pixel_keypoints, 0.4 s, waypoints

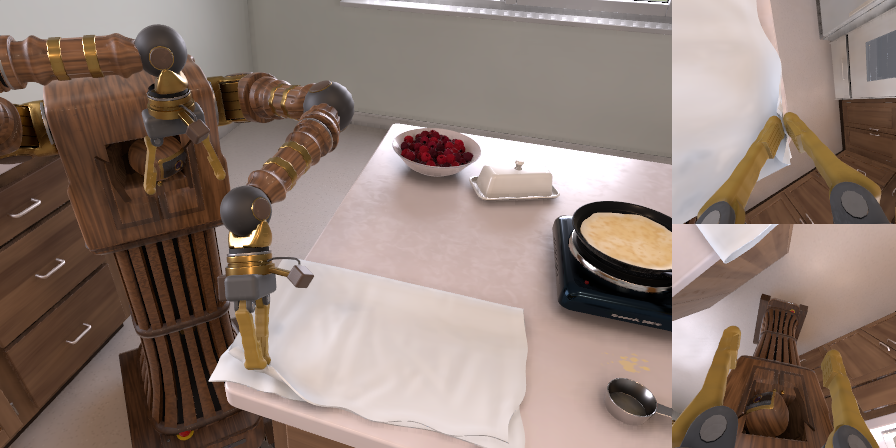R -253 -77 825, -1 81 58, -90 24 -36, 100. L -111 190 694, 8 100 -1, -19 0 -98, 2. Camera 1514, 1 -81 -58

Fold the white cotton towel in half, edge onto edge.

R337330500384420500313442500 L412586496411720474425704517
